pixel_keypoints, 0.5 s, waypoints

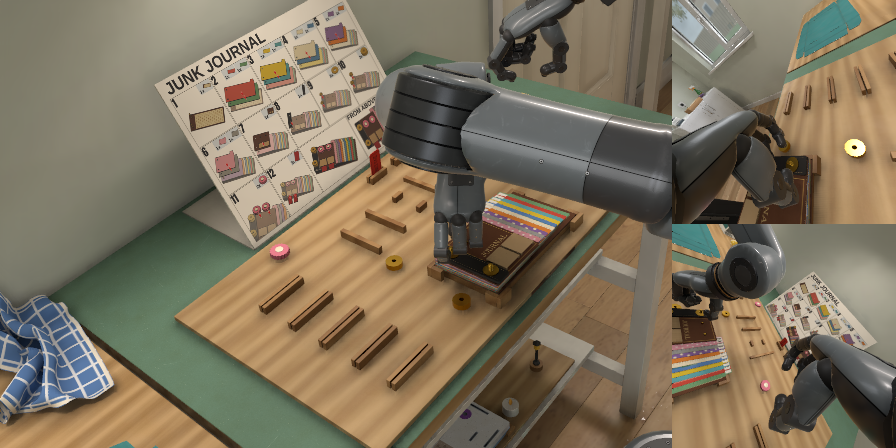R 294 -225 1189, 14 78 61, -98 4 17, 21, tips 17 21 107, 26 72 109, 6 44 75, -13 41 67. L 166 34 1096, 14 79 59, 17 -61 77, 18, tips 17 -22 107, 26 -70 109, 6 -44 75, -13 -40 67. Base. Camera 1581, -14 -78 -61

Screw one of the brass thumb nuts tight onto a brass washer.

R690168500705278499675281500t500500501i500500500m500500500r500500500 L604413471612503478607533476t500500500i500500500m500500499r500500500
